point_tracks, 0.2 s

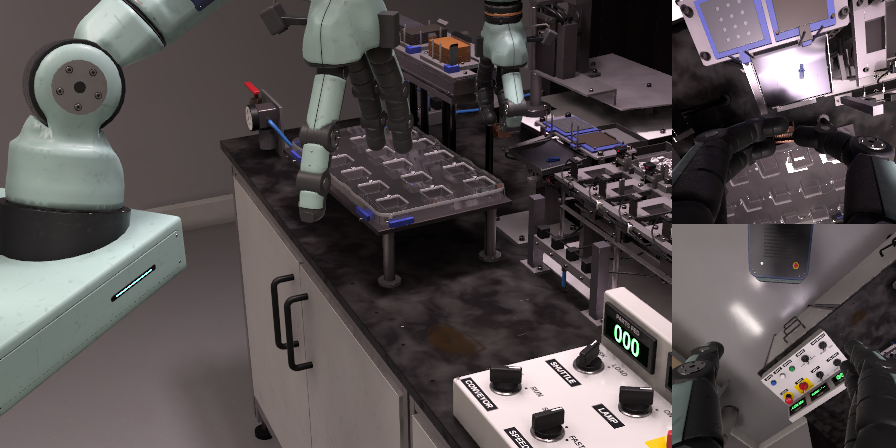R 17 -58 1053, 5 91 42, 42 -40 81, 152, tips 0 -92 177, 15 90 178, -15 90 178. L 275 -162 1766, 7 90 42, 15 41 -90, 12, tips 0 22 159, 15 -4 158, -15 -21 161. Camera 682, -5 -91 -42
0: (347.4, 43.5, 1.003)
1: (313.8, 196.5, 0.983)
2: (386.6, 134.2, 1.123)
3: (0.000, -0.092, 0.177)
4: (0.015, 0.090, 0.178)
5: (-0.015, 0.090, 0.178)
10: (502.3, 53.6, 1.716)
11: (505.2, 127.7, 1.752)
12: (499.5, 121.5, 1.781)
13: (0.000, 0.022, 0.159)
14: (0.015, -0.004, 0.158)
15: (-0.015, -0.021, 0.161)

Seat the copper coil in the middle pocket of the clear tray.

0: (347.4, 43.8, 1.003)
1: (313.8, 197.0, 0.983)
2: (386.7, 134.5, 1.123)
10: (478.7, 55.6, 1.706)
11: (480.8, 129.1, 1.747)
12: (477.4, 125.0, 1.765)
13: (0.000, 0.017, 0.157)
14: (0.015, -0.003, 0.158)
15: (-0.015, -0.013, 0.158)
